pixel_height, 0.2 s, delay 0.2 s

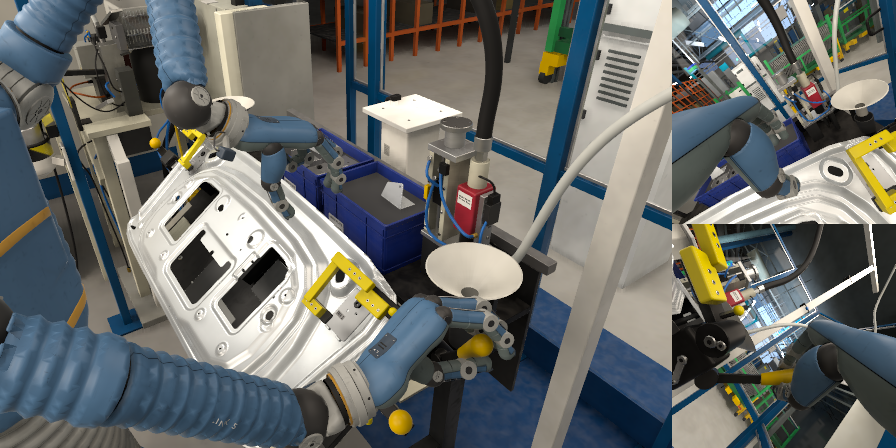R 216 614 580, 89 42 14, 30 -81 51, 13, tips 24 54 196, 39 90 200, 7 97 199, -22 89 194. L -68 522 934, 22 96 14, -81 26 -52, 88, tips 27 -18 198, 42 -132 200, 11 -132 200, -19 -65 106. Camera 811, -1 54 84, 100 3 0

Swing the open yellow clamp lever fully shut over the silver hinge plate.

R471332216482499488487t506523492i498480492m500492496r500500500 L309193289500500500499t500500500i500500500m500500500r500500499
